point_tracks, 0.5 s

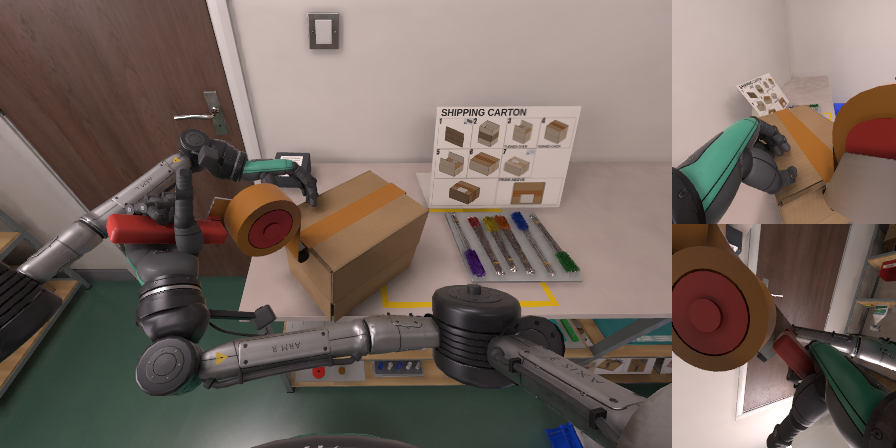R -197 -60 359, 9 -100 -4, -64 -9 77, 45, tips 3 -20 118, 21 42 65, 6 38 66, -6 33 63, -13 27 69. L -68 -36 574, 51 78 36, -80 59 -16, 25, tips 16 -28 124, 21 -68 125, 4 -68 125, -13 -68 122, -28 -71 109. Base. Head 0 45. Camera 1432, 0 -69 -72
0: (176.1, 268.5, 0.363)
1: (188.1, 175.2, 0.334)
2: (177.1, 177.3, 0.383)
3: (0.003, -0.020, 0.118)
4: (0.021, 0.042, 0.065)
5: (0.006, 0.038, 0.066)
6: (-0.006, 0.033, 0.063)
7: (-0.013, 0.027, 0.069)
10: (267.2, 154.6, 0.531)
11: (293.0, 211.7, 0.570)
12: (310.6, 199.2, 0.577)
13: (0.016, -0.028, 0.124)
14: (0.021, -0.068, 0.125)
15: (0.004, -0.068, 0.125)
16: (-0.013, -0.068, 0.122)
17: (-0.028, -0.071, 0.109)
base: (0.000, 0.000, 0.000)
head: (0.000, 0.786)

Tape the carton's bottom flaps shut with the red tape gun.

0: (184.4, 268.5, 0.373)
1: (190.7, 177.3, 0.338)
2: (180.9, 179.1, 0.390)
3: (0.002, -0.019, 0.118)
4: (0.021, 0.045, 0.062)
5: (0.005, 0.039, 0.065)
6: (-0.008, 0.034, 0.059)
7: (-0.006, 0.029, 0.062)
10: (268.3, 158.4, 0.537)
11: (290.1, 217.1, 0.574)
12: (313.7, 200.6, 0.584)
13: (0.011, -0.013, 0.126)
16: (-0.013, -0.069, 0.122)
